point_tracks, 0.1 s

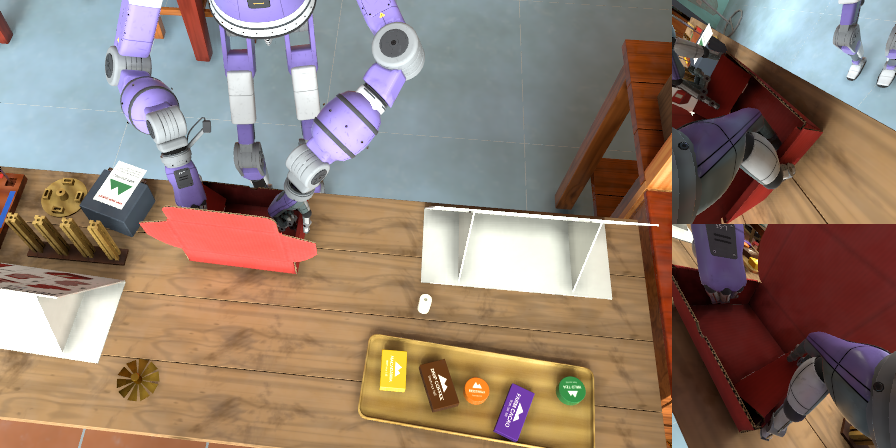R -310 -32 1512, 0 49 87, 32 83 -46, 69, tips 15 -10 123, 15 105 124, 6 44 73, -10 41 67. L -83 12 1515, 31 73 61, 88 2 -47, 1, tips 17 -33 123, 17 -53 124, 7 -45 63, -11 -44 56. Base. Camera 2142, -2 -48 -88
0: (190.0, 180.5, 1.407)
1: (195.7, 193.5, 1.532)
2: (204.4, 225.1, 1.491)
3: (0.015, -0.010, 0.123)
4: (0.015, 0.105, 0.124)
5: (0.006, 0.044, 0.073)
6: (-0.010, 0.041, 0.067)
10: (279.8, 188.2, 1.442)
11: (302.7, 228.1, 1.510)
12: (294.9, 227.9, 1.520)
13: (0.017, -0.033, 0.123)
14: (0.017, -0.053, 0.124)
15: (0.007, -0.045, 0.063)
16: (-0.011, -0.044, 0.056)
base: (0.000, 0.000, 0.000)

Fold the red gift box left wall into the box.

0: (186.5, 180.6, 1.413)
1: (190.7, 198.3, 1.533)
2: (201.9, 223.7, 1.497)
3: (0.016, 0.001, 0.125)
4: (0.015, 0.099, 0.125)
5: (0.006, 0.043, 0.074)
10: (280.1, 189.8, 1.447)
11: (303.5, 229.3, 1.515)
12: (296.1, 229.2, 1.525)
13: (0.021, -0.065, 0.107)
14: (0.023, -0.025, 0.108)
